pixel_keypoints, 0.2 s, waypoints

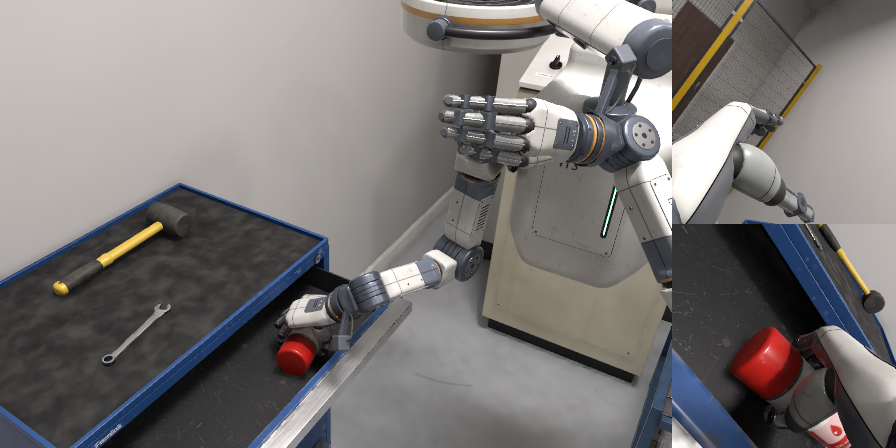R -64 238 1209, -9 71 70, -95 -26 15, 58, tips 13 11 124, 22 86 128, 3 83 126, -13 84 122, -27 88 110. L 145 -134 726, -94 -17 29, 31 -13 94, 96, tips 15 12 123, 21 -106 124, 4 -106 125, -13 -107 122, -28 -104 102. Camera 1727, 0 -84 -54

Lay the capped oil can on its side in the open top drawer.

R470623499494692497439666502t502480499i499520497m501517499r500514500l499510496 L729348500
